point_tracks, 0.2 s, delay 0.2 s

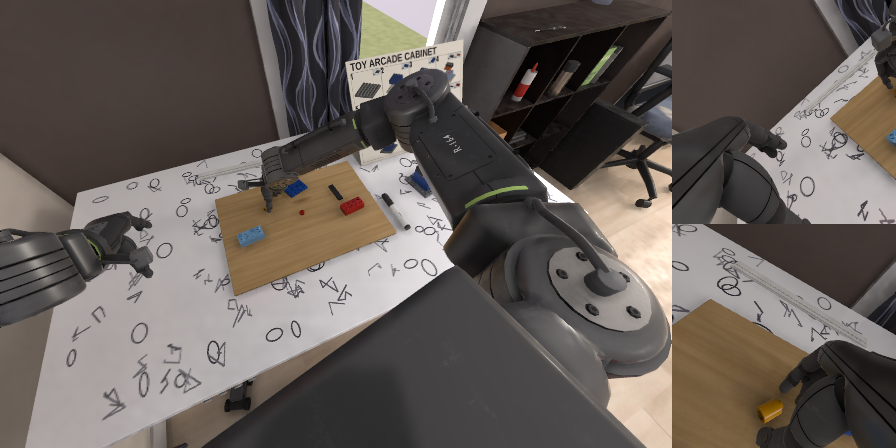R -195 -59 704, -18 72 67, -34 -68 65, 24, tips 12 14 104, 12 65 106, 5 36 62, -9 34 56, -18 33 50. L -335 42 433, -7 44 90, 39 84 -38, 81, tips 12 8 104, 20 -86 105, 5 -87 105, -9 -34 55, -18 -33 50. Base. Head -33 55. Camera 1284, 0 -58 -82
0: (266.1, 165.2, 0.623)
1: (267.6, 207.2, 0.690)
2: (265.2, 197.5, 0.718)
3: (0.012, 0.014, 0.104)
4: (0.012, 0.065, 0.106)
5: (0.005, 0.036, 0.062)
6: (-0.009, 0.034, 0.056)
7: (-0.018, 0.033, 0.050)
10: (86.3, 214.9, 0.325)
11: (146.4, 273.3, 0.414)
12: (140.8, 222.8, 0.452)
13: (0.012, 0.008, 0.104)
14: (0.020, -0.086, 0.105)
15: (0.005, -0.087, 0.105)
16: (-0.009, -0.034, 0.055)
17: (-0.018, -0.033, 0.050)
base: (0.000, 0.000, 0.000)
head: (-0.578, 0.953)

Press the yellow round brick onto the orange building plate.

0: (269.3, 162.1, 0.637)
1: (270.5, 205.6, 0.693)
2: (263.3, 197.8, 0.717)
5: (0.005, 0.036, 0.063)
10: (86.8, 215.3, 0.326)
11: (146.6, 273.6, 0.414)
12: (141.1, 223.2, 0.453)
13: (0.013, 0.008, 0.104)
14: (0.020, -0.085, 0.105)
